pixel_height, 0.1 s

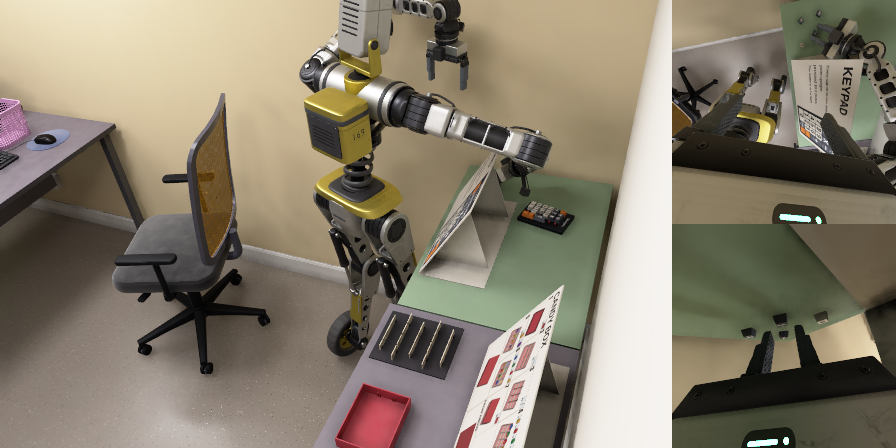R 408 1165 1671, -33 71 63, -89 0 -46, 30. L 236 775 1642, 0 100 0, 67 0 -75, 110. Base. Camera 1197, -8 61 79, 99 12 0

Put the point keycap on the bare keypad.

R497179024501501499500 L446080422 B500500500
